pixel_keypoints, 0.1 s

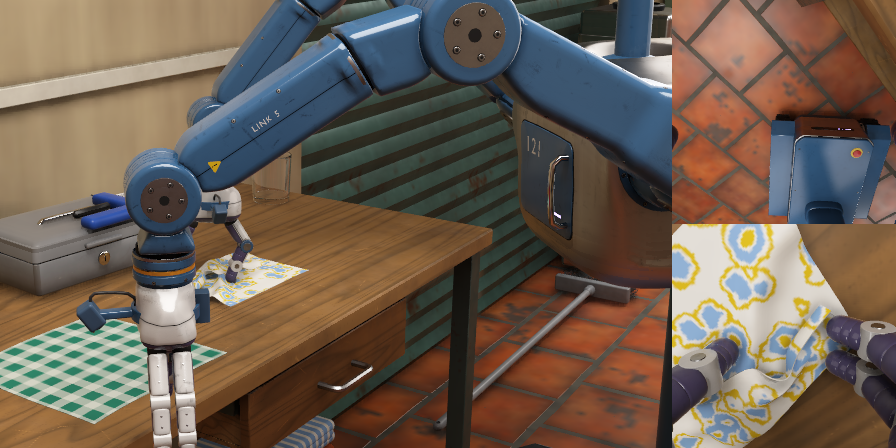R -194 77 1626, -6 96 28, -94 4 -35, 52, tips 0 -36 145, 12 33 147, -12 33 147. L -166 193 1066, -1 96 29, -22 -29 93, 126, tips 0 75 145, 12 -74 147, -12 -74 147. Camera 567, 1 -96 -29

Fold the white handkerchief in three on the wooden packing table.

R374462500393574500350577501t500503500i500498500m500498500 L329619500328740500339840500
